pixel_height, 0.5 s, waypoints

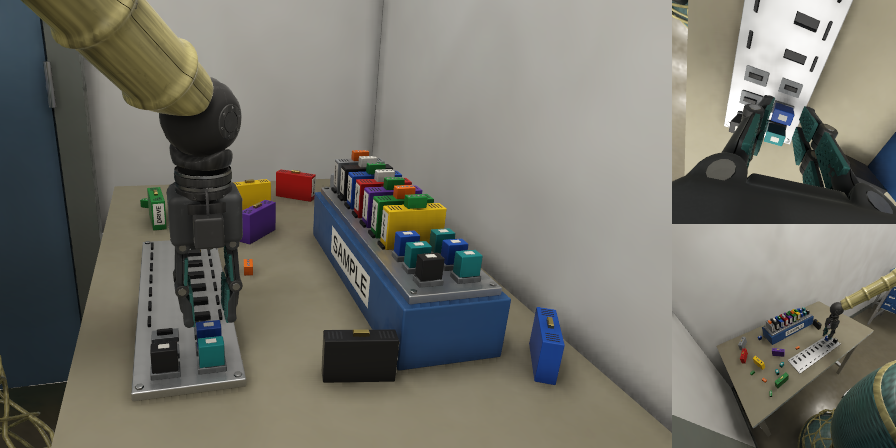R -141 355 620, 0 100 1, 95 0 31, 36. Base. Camera 435, 2 37 93, 100 -5 0

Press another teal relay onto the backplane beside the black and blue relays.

R207260082500439500506 B500500500
